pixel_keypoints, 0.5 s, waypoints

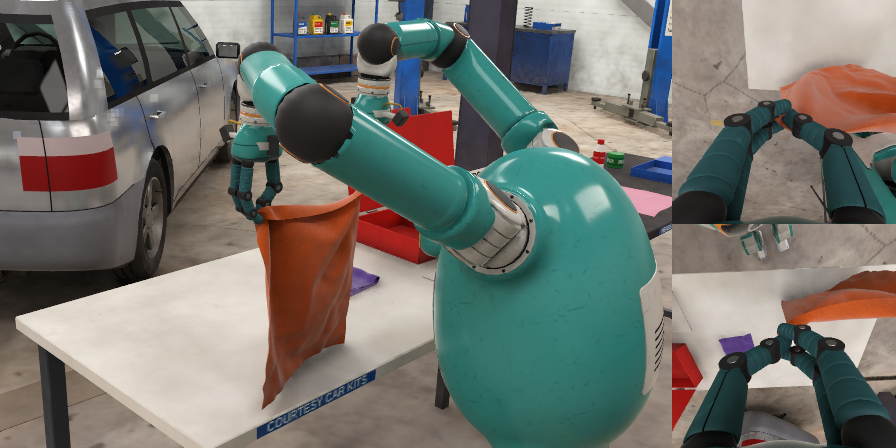R 54 -96 1458, -9 94 32, -68 18 -71, 0, tips 0 0 142, 12 1 146, -12 -5 142. L -131 -19 1268, -8 95 31, 68 -17 71, 0, tips 0 6 145, 12 0 146, -12 -4 147. Base. Camera 717, 4 -95 -30

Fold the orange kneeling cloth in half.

R543286504540382505533383505t500520486i500477486m500489493 L440304506439413508430415508t500472482i500521487m500525485 B501500500
